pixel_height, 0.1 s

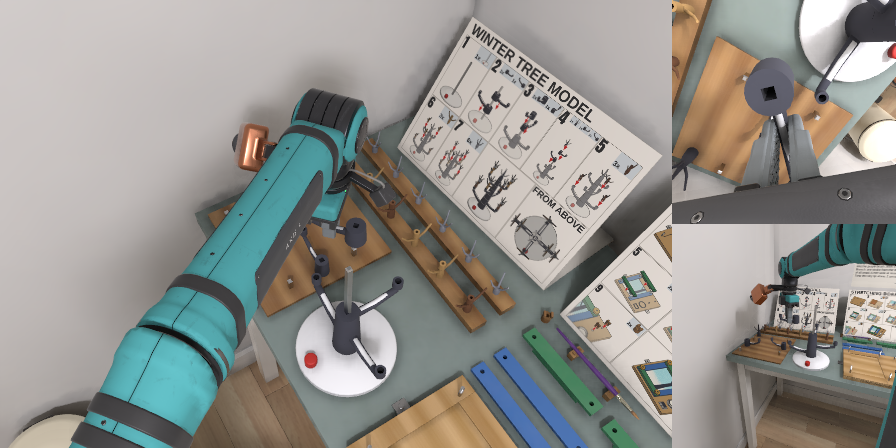R -7 768 545, 0 100 1, -27 1 -96, 10. Base. Camera 925, 0 81 58, 100 0 0

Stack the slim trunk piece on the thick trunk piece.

R323235210499463500490 B500500500
